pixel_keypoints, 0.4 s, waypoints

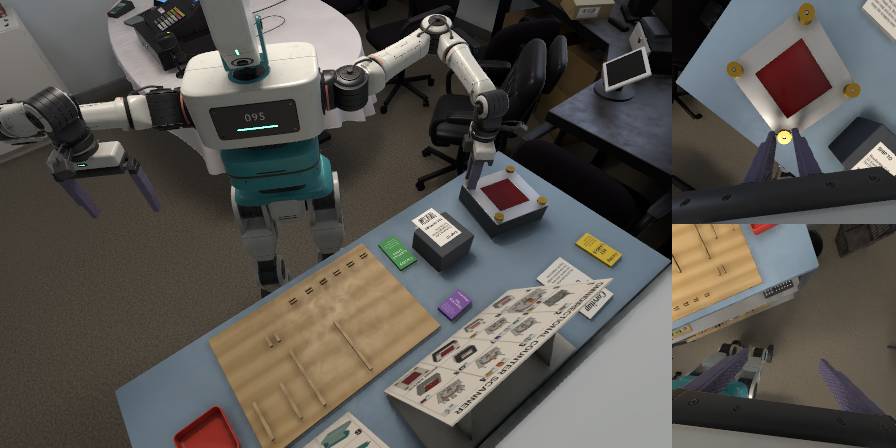R -475 -36 874, 7 63 78, -99 11 0, 128. L 395 -127 1138, 7 62 78, -10 78 -62, 29. Base. Camera 930, -7 -62 -78

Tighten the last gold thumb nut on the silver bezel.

R260417500322469501258481500 L642387499641439503625428496 B500500500
